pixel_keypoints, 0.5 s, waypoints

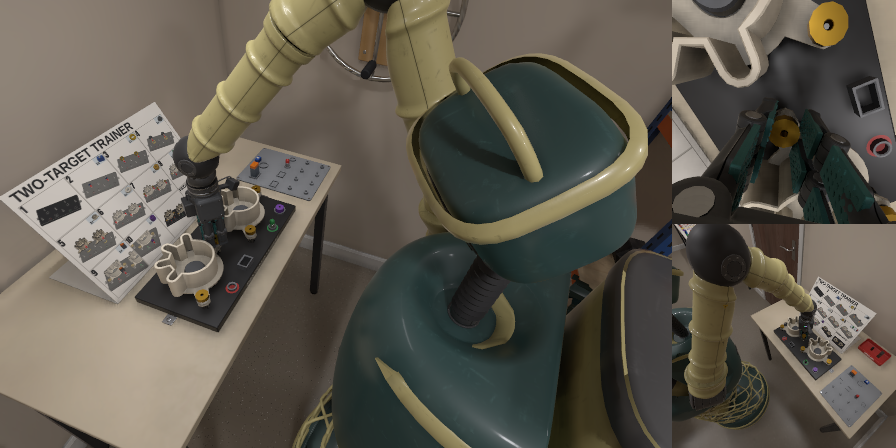R -299 29 867, -9 71 70, 52 63 -57, 24. Base. Camera 737, 9 -70 -70

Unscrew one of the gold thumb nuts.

R370459496374512486381517508 B500500500
